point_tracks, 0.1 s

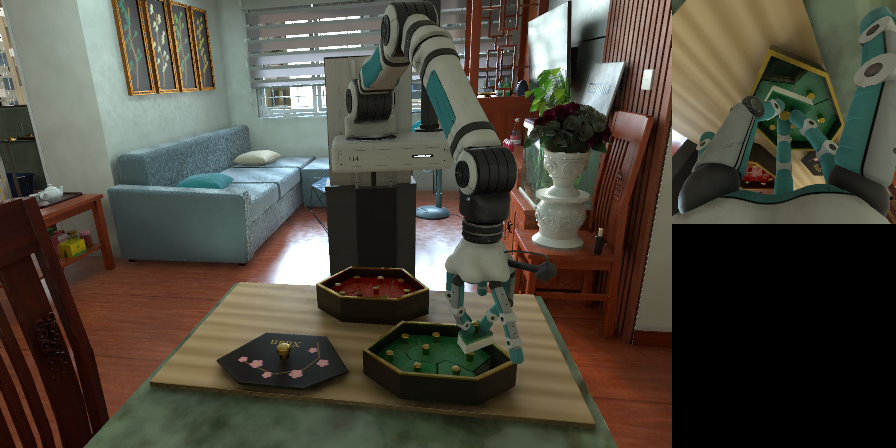R 230 162 735, 4 95 32, -100 1 9, 11, tips 0 -13 147, 103 -34 136, 8 11 147, -8 11 147, -102 -33 138. Base. Camera 514, -5 -95 -31
0: (479.5, 253.9, 0.697)
1: (484.5, 321.5, 0.733)
2: (465.4, 321.4, 0.736)
3: (0.000, -0.013, 0.147)
4: (0.103, -0.034, 0.136)
5: (0.008, 0.011, 0.147)
6: (-0.008, 0.011, 0.147)
7: (-0.102, -0.033, 0.138)
base: (0.000, 0.000, 0.000)

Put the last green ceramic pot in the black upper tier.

0: (492.9, 257.0, 0.683)
1: (494.2, 325.9, 0.720)
2: (481.5, 326.0, 0.721)
3: (0.000, -0.009, 0.145)
5: (0.006, 0.009, 0.145)
6: (-0.005, 0.008, 0.145)
